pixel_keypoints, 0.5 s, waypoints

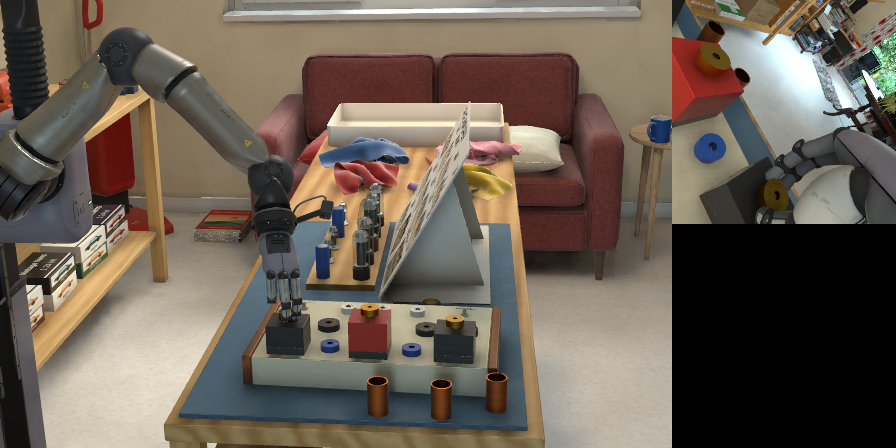R -69 127 1551, 2 95 30, 13 30 -95, 19, tips 9 23 103, 20 53 104, 6 56 104, -9 34 53. Base. Camera 718, -3 -95 -31

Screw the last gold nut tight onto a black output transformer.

R449512499455624494449632505t509531486i497484495m499482492r500500496 B500500500
